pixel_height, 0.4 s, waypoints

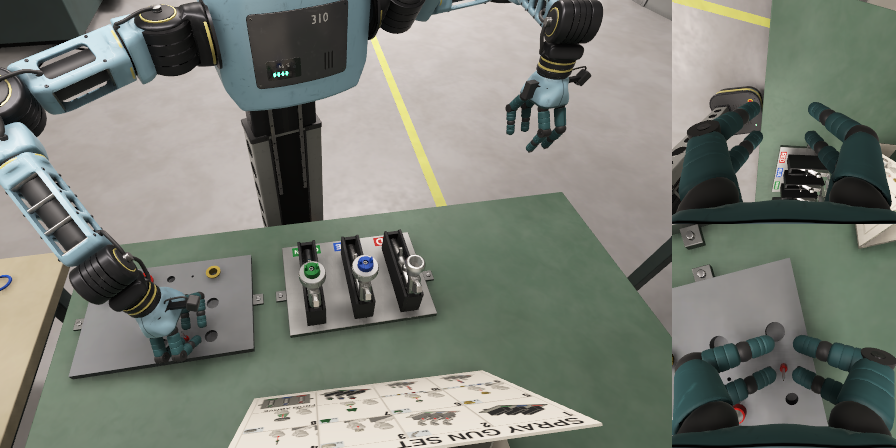R -256 695 308, 37 93 -2, -7 0 -100, 15, tips 19 -16 109, 19 16 109, -19 16 109, -19 -16 109. L 407 499 665, 2 100 -9, 31 -9 -95, 49, tips 19 33 131, 19 -33 131, -19 -33 131, -19 33 131. Base. Camera 715, 1 77 64, 100 -1 0

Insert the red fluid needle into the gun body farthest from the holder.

R196335020500500500488t500507500i500494500m500493500r500507500 L527134216500500500501t500501500i500499500m500499500r500500500 B500500500
